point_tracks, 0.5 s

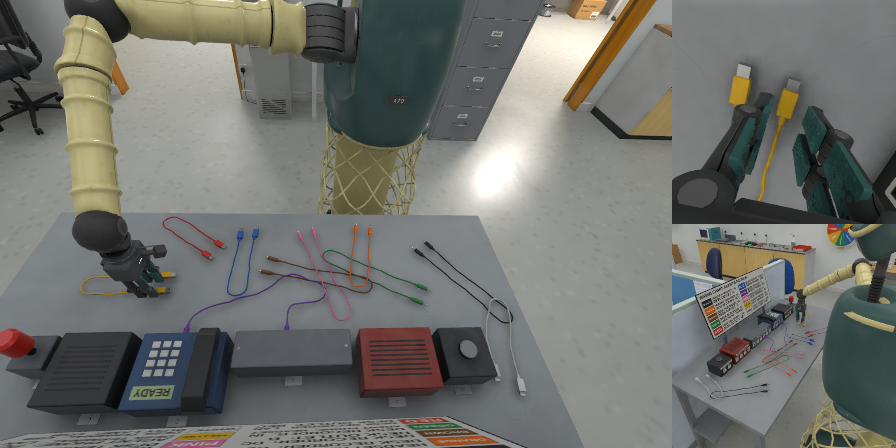R -487 159 784, -6 64 77, 5 77 -64, 31. Base. Camera 1593, 6 -64 -77
0: (126.0, 258.9, 0.692)
1: (151.3, 275.4, 0.800)
2: (144.6, 293.1, 0.768)
base: (0.000, 0.000, 0.000)

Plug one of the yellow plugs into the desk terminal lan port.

0: (129.3, 263.1, 0.708)
1: (153.7, 278.7, 0.816)
2: (147.2, 296.2, 0.784)
